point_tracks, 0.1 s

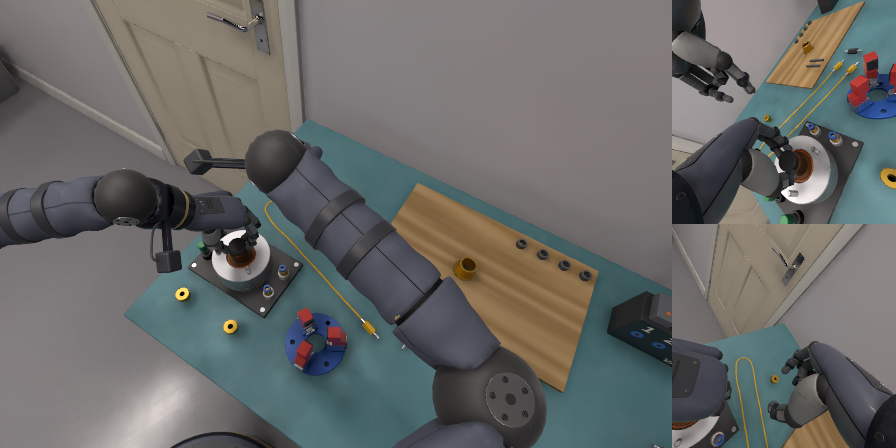R -80 -57 641, -2 51 86, 3 -86 51, 28, tips 15 17 124, 15 77 125, 6 43 75, -10 40 66, -21 39 59. L -180 37 681, -3 52 85, -88 39 -26, 22, tips 14 -28 124, 24 -66 126, 6 -65 125, -10 -40 59, -21 -40 54. Camera 703, 2 -52 -86
0: (280.7, 139.5, 0.538)
1: (286.3, 200.9, 0.628)
2: (289.1, 178.0, 0.653)
3: (0.015, 0.017, 0.124)
4: (0.015, 0.077, 0.125)
5: (0.006, 0.043, 0.075)
6: (-0.010, 0.040, 0.066)
7: (-0.021, 0.039, 0.059)
10: (219.7, 206.7, 0.579)
11: (223.9, 248.3, 0.676)
12: (246.3, 238.9, 0.687)
13: (0.014, -0.028, 0.124)
14: (0.024, -0.066, 0.126)
15: (0.006, -0.065, 0.125)
16: (-0.010, -0.040, 0.059)
17: (-0.021, -0.040, 0.054)

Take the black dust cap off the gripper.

0: (280.4, 139.7, 0.537)
1: (286.1, 201.1, 0.627)
2: (288.8, 178.2, 0.652)
6: (-0.010, 0.041, 0.066)
7: (-0.021, 0.040, 0.059)
10: (218.6, 204.8, 0.572)
11: (227.4, 245.3, 0.671)
12: (241.8, 239.2, 0.678)
13: (0.020, -0.064, 0.109)
14: (0.021, -0.045, 0.118)
15: (0.005, -0.050, 0.118)
16: (-0.010, -0.041, 0.057)
17: (-0.021, -0.040, 0.053)
